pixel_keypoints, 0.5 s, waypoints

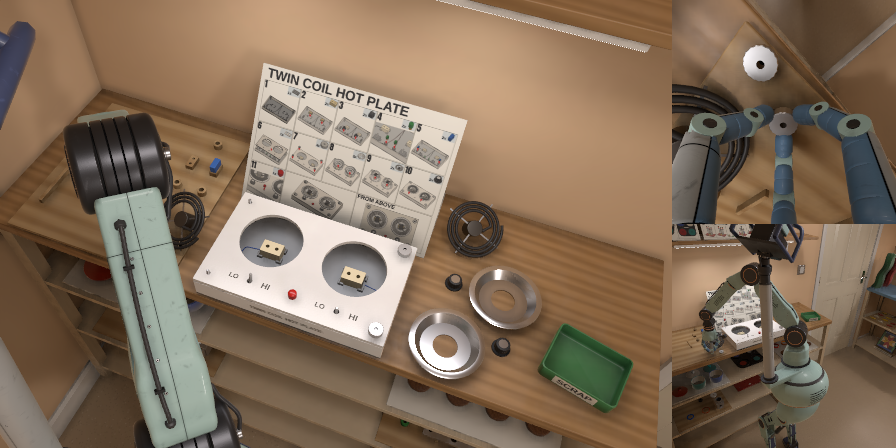R -392 43 1191, -5 59 80, -99 -10 1, 22, tips 0 -19 146, 16 9 145, -16 9 145. Base. Camera 1030, 5 -60 -80

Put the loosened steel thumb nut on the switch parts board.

R292469490321528490291521491t500490500i510506500m492505501
